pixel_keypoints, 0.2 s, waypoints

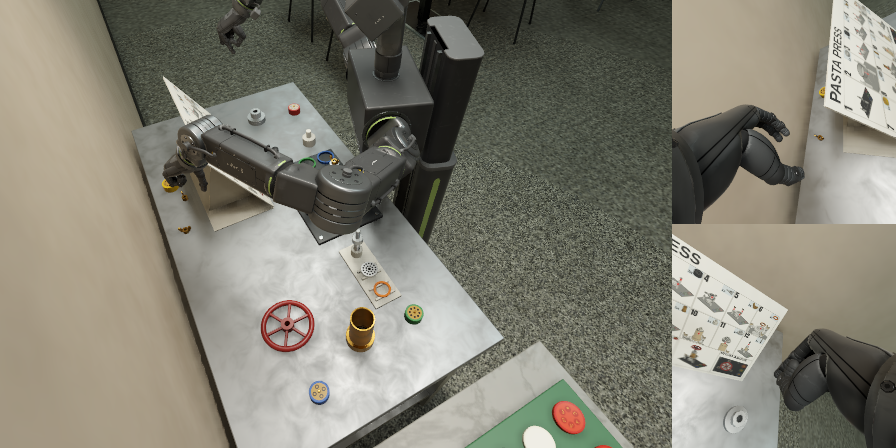R -310 -525 1147, 0 60 80, -99 10 -7, 0, tips 18 37 68, 14 41 105, 5 37 62, -8 34 55, -19 32 50. L -334 -93 882, 1 60 80, 94 27 -22, 45, tips 13 -11 105, 20 -68 105, 5 -68 105, -8 -34 55, -17 -33 50. Base. Camera 916, 0 -60 -80

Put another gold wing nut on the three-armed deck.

R388178500t500500500i500500500m500500501r500500500l500500500 L328409540354469535337456538t500499500i500500500m500500500r500500500l500500500 B500500500
